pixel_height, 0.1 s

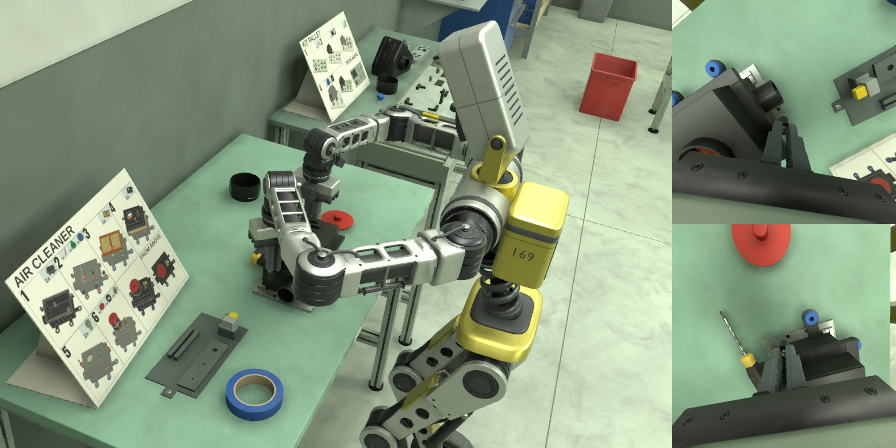R 48 971 1452, 0 100 0, 90 0 -44, 8. L -31 971 1249, -1 100 -1, -90 -1 -43, 7. Base. Camera 1075, 6 56 83, 99 -11 0

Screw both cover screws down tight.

R310218104500500500510 L273264105501501500510 B500500500
